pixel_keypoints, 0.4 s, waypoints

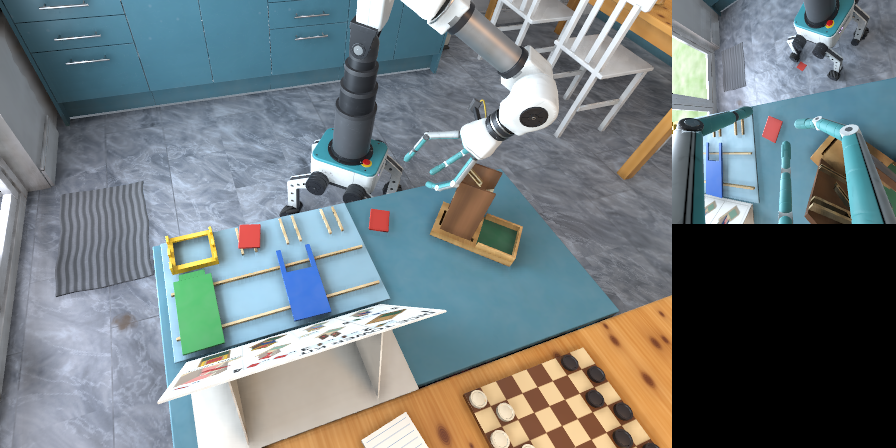R 220 -121 978, -49 34 80, 79 57 24, 60, tips 0 -60 200, 20 14 199, -19 15 199. Base. Camera 1572, 7 -62 -78

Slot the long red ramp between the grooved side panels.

R627394508579415508602442506t500500500i500500500m500500500 B500500500
